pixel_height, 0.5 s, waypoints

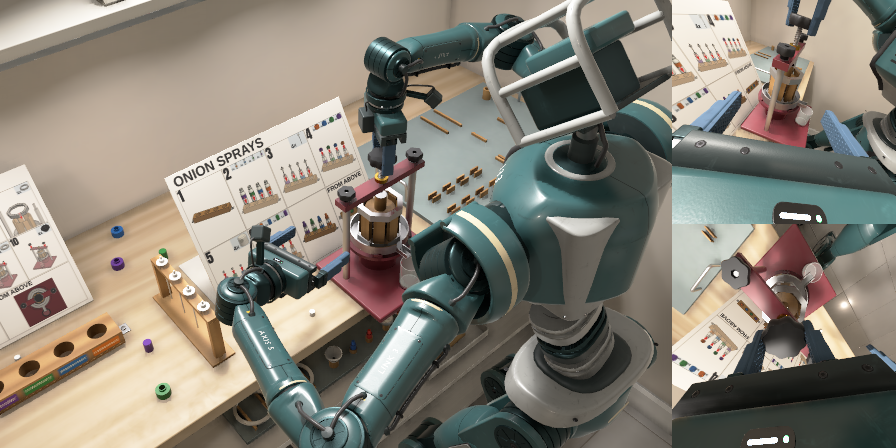R 65 782 1046, -2 100 2, 24 2 -97, 50. L -60 854 893, 57 21 79, 81 0 -58, 109. Base. Camera 1057, -2 67 74, 100 3 0

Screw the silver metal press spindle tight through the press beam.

R381159275500513500495 L315245203
